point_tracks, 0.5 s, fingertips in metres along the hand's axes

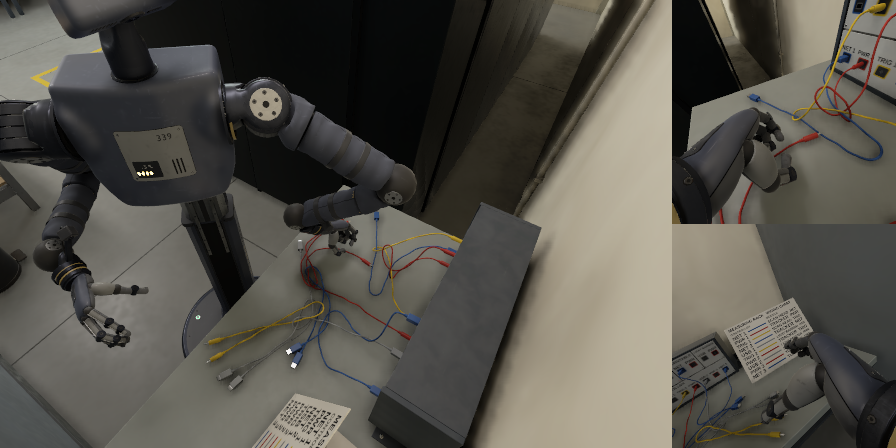R -433 188 784, 87 33 36, 8 63 -77, 96, tips 15 -12 123, 21 106 124, 4 106 125, -13 107 122, -28 104 102. L 37 81 1149, 35 81 46, -67 56 -49, 11, tips 18 -29 106, 18 -66 108, 6 -43 74, -10 -40 66, -22 -39 60. Base. Camera 979, 3 -64 -77
0: (69.4, 296.3, 0.741)
1: (141.7, 289.7, 0.829)
2: (123.0, 334.0, 0.739)
3 thumb: (0.015, -0.012, 0.123)
4 index: (0.021, 0.106, 0.124)
5 middle: (0.004, 0.106, 0.125)
6 ring: (-0.013, 0.107, 0.122)
7 little: (-0.028, 0.104, 0.102)
10: (333.5, 217.5, 1.094)
11: (343.6, 251.8, 1.142)
12: (350.1, 245.9, 1.157)
13 thumb: (0.018, -0.029, 0.106)
14 index: (0.018, -0.066, 0.108)
15 middle: (0.006, -0.043, 0.074)
16 ring: (-0.010, -0.040, 0.066)
17 little: (-0.022, -0.039, 0.060)
base: (0.000, 0.000, 0.000)

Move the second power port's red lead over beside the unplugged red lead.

0: (69.3, 296.3, 0.741)
1: (141.7, 289.8, 0.829)
2: (122.9, 334.1, 0.739)
10: (341.7, 222.2, 1.100)
11: (351.6, 256.0, 1.149)
12: (357.8, 250.1, 1.164)
13 thumb: (0.018, -0.028, 0.106)
16 ring: (-0.010, -0.040, 0.067)
17 little: (-0.021, -0.039, 0.060)
